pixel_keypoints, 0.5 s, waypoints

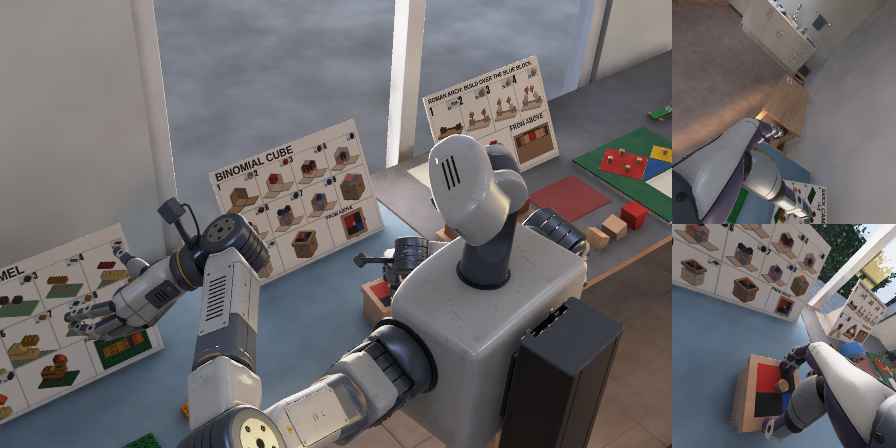R 126 144 2014, -3 76 65, -6 -65 75, 72, tips 15 -4 122, 24 83 125, 6 82 125, -10 40 65, -21 39 58. L -339 87 1264, -77 -9 63, 44 -79 43, 96, tips 15 12 123, 21 -106 124, 4 -106 125, -13 -107 122, -28 -104 102. Base. Camera 2225, 1 -78 -63

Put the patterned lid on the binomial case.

R559524491557592502555574481t502543498i499481498m500483496r500500499l501500499 L316607500 B500500500
